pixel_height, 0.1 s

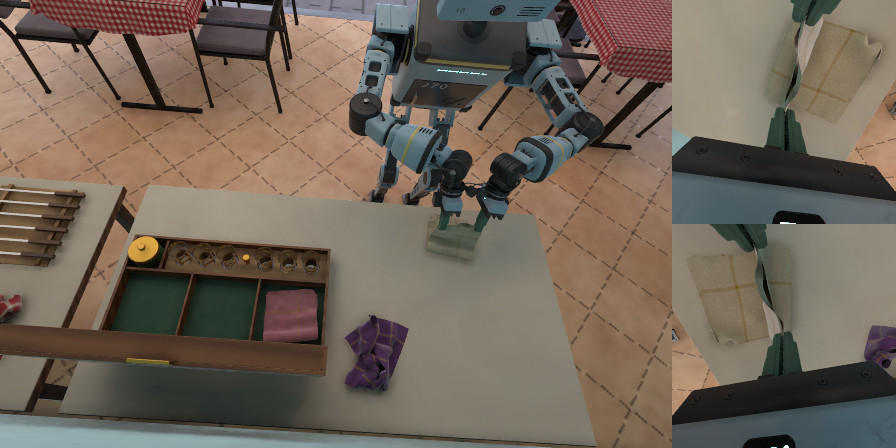R 389 927 545, 5 93 -37, -5 -37 -93, 2. L 502 928 543, -9 93 -36, 5 37 93, 2. Base. Camera 1022, 5 86 50, 100 -6 0

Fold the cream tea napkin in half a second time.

R444227107499500500498 L480228107499500500503
